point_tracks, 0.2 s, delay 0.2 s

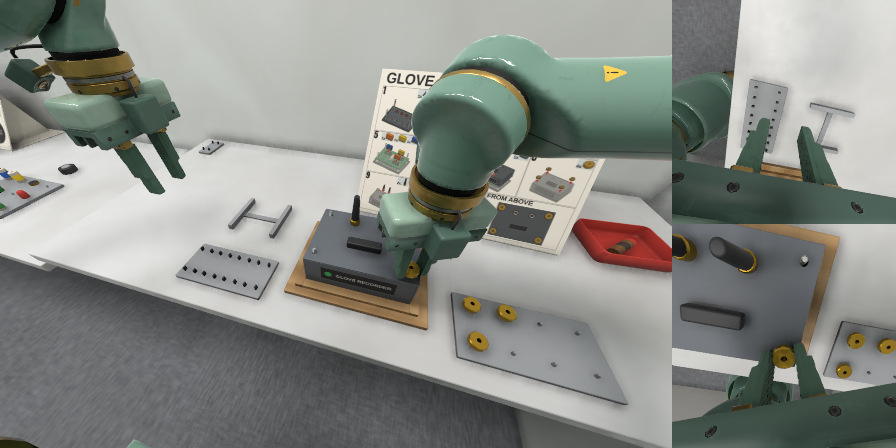R 108 61 321, 0 71 71, 99 -10 10, 23. L -261 -71 343, 0 71 70, 27 -68 69, 32. Base. Camera 1183, 0 -71 -70
0: (437.4, 200.6, 0.236)
1: (396.0, 267.7, 0.319)
2: (425.0, 263.9, 0.323)
10: (108.4, 87.5, 0.258)
11: (177.0, 168.1, 0.361)
12: (150.0, 186.4, 0.325)
base: (0.000, 0.000, 0.000)

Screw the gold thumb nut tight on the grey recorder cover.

0: (438.2, 200.3, 0.236)
1: (397.8, 260.4, 0.327)
2: (425.5, 271.5, 0.314)
10: (108.3, 87.4, 0.258)
11: (177.0, 168.1, 0.360)
12: (149.9, 186.4, 0.325)
